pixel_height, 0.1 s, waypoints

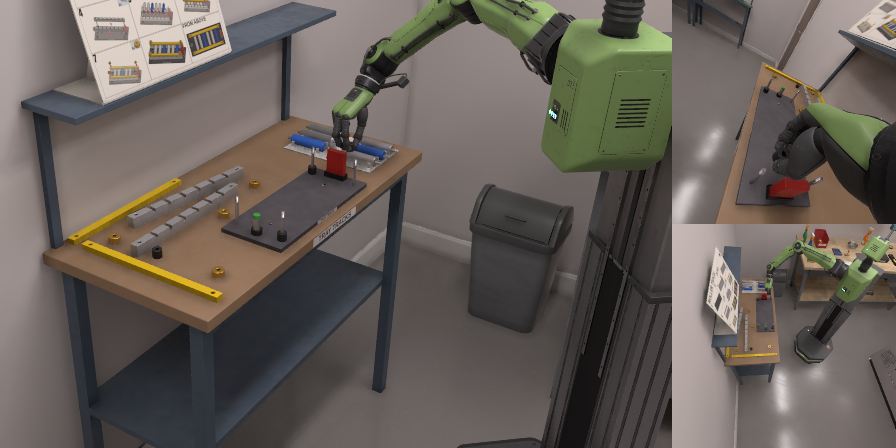R 77 842 1907, 0 100 -10, -75 -7 -66, 14, tips 15 31 124, 24 59 126, 7 60 126, -10 42 56. Base. Camera 964, 2 49 87, 100 -5 0

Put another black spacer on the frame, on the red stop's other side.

R353143115504500501487t501511497i499495499m500495498r500500501 B499500499
